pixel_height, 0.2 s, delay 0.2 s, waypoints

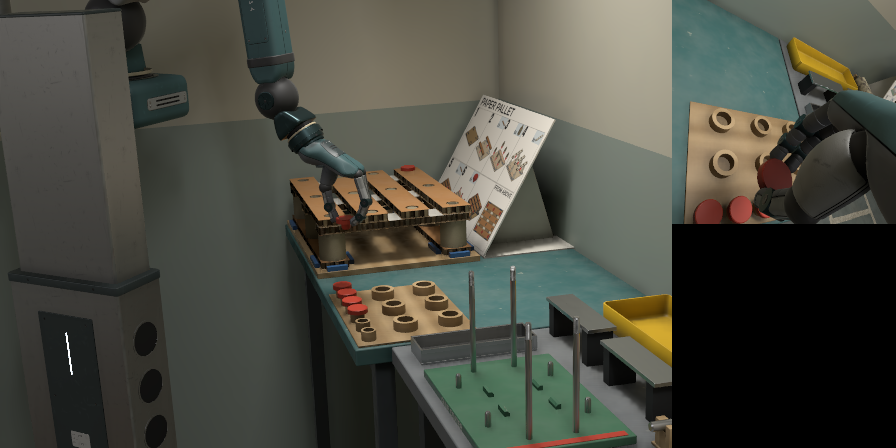R -6 420 1645, 0 100 -1, 88 -1 -47, 27, tips 15 25 124, 21 67 125, 4 67 125. Base. Camera 563, -1 25 97, 100 6 0

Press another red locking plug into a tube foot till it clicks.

R339208138501485500486t501513497i499492498m500497499 B500500500
